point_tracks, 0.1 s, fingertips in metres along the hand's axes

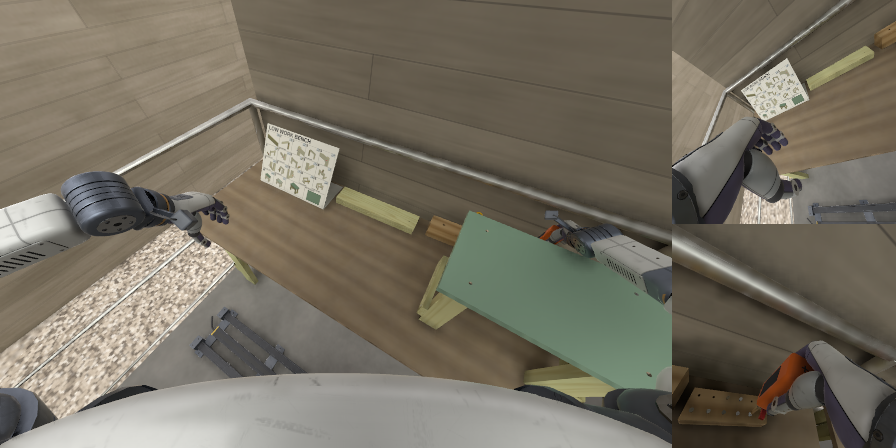R 711 56 763, 1 45 89, 74 -61 29, 37, tips 14 14 128, 20 66 127, -1 66 130, -10 41 57, -22 41 52. L -289 15 536, 0 62 79, -26 76 -60, 54, tips 15 -13 125, 21 -81 126, 4 -82 125, -13 -81 122, -27 -84 109. Base. Head 0 52. Camera 844, 0 -62 -79
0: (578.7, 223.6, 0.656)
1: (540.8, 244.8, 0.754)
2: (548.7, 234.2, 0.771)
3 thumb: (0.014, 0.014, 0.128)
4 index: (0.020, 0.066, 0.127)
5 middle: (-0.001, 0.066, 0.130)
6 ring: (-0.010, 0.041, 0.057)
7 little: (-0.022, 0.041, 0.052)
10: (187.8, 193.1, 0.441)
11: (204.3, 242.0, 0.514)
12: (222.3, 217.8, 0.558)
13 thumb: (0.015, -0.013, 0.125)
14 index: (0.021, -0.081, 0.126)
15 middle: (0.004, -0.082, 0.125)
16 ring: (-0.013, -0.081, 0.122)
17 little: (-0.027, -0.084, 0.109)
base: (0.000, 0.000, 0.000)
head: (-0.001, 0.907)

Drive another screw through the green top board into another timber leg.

0: (576.9, 225.0, 0.661)
1: (540.6, 244.5, 0.761)
2: (546.4, 236.7, 0.774)
3 thumb: (0.014, 0.038, 0.127)
4 index: (0.020, 0.048, 0.122)
5 middle: (0.002, 0.050, 0.125)
6 ring: (-0.011, 0.041, 0.058)
7 little: (-0.021, 0.041, 0.052)
10: (187.8, 193.2, 0.441)
11: (204.3, 242.0, 0.514)
12: (222.2, 217.9, 0.558)
13 thumb: (0.016, -0.012, 0.125)
14 index: (0.022, -0.081, 0.126)
head: (-0.003, 0.907)
